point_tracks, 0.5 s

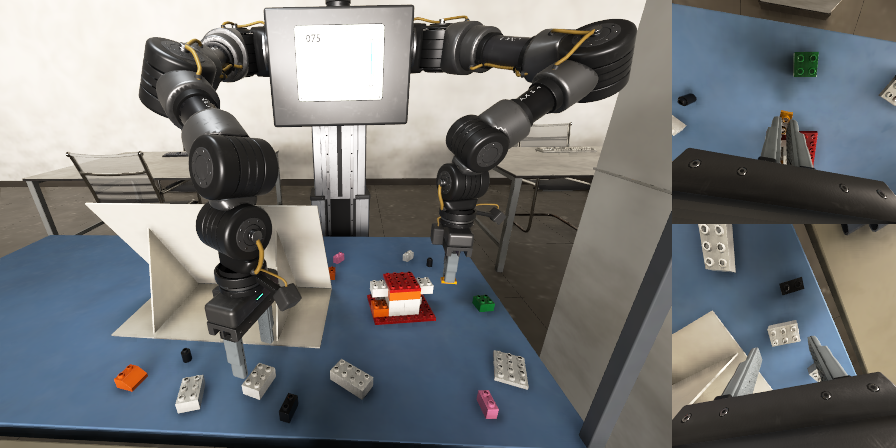R -127 197 485, 2 92 38, -35 37 -86, 62. L 245 110 679, 2 92 39, -15 38 -91, 9. Base. Camera 436, -2 -92 -38
0: (242.7, 284.4, 0.439)
1: (267.3, 332.4, 0.521)
2: (236.7, 370.6, 0.450)
10: (455.0, 222.4, 0.632)
11: (449.2, 277.1, 0.666)
12: (446.8, 270.1, 0.692)
base: (0.000, 0.000, 0.000)

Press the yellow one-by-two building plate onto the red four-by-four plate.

0: (242.6, 284.5, 0.439)
1: (267.3, 332.5, 0.521)
2: (236.7, 370.8, 0.450)
10: (423.8, 206.7, 0.621)
11: (420.2, 262.8, 0.655)
12: (417.1, 256.8, 0.679)
